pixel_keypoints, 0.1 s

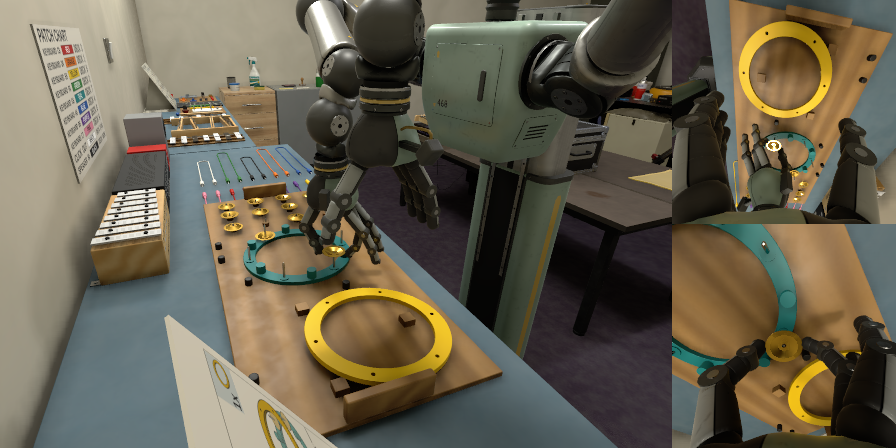R -3 45 737, 3 90 42, 97 8 -24, 40, tips 0 -30 145, 23 82 142, 0 28 147, -23 82 142. L 57 -2 528, 0 90 43, -90 19 -39, 126, tips 0 76 145, 23 -74 147, 0 -74 147, -23 -74 147. Base. Camera 1239, 0 -90 -43

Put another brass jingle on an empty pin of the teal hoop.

R495448502486535500509538505t500505499i500500500m500492498r500500500 L546363500 B500500500
